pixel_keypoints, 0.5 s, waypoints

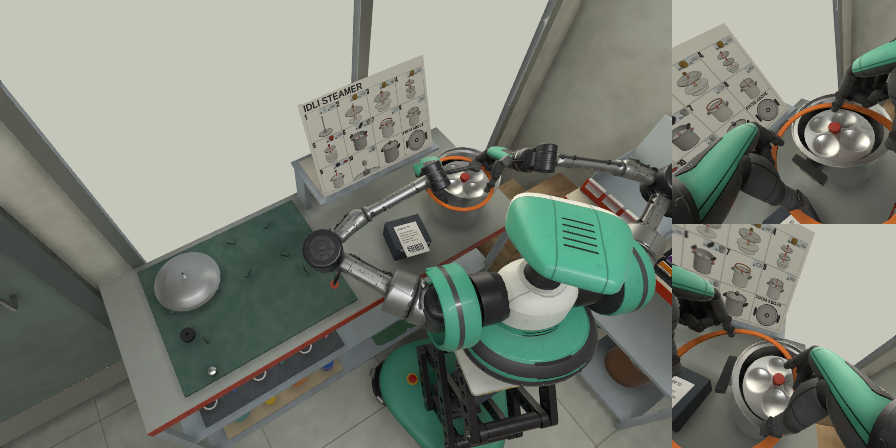R 433 -145 1285, -27 54 79, -29 -83 47, 57, tips 17 -2 125, 17 97 127, 6 43 73, -10 40 65, -21 39 59. L 294 -121 1268, 24 46 85, 11 86 -49, 56, tips 19 1 126, 16 -95 127, 6 -43 72, -10 -40 64, -21 -40 58. Base. Camera 1252, 0 -54 -84

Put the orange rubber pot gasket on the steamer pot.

R667385500650442499637409502t497499500i498502500m500500500r500500500l500500500 L596402500601455498594420501t496504499i499497499m500500500r500500501l500500500 B500500500
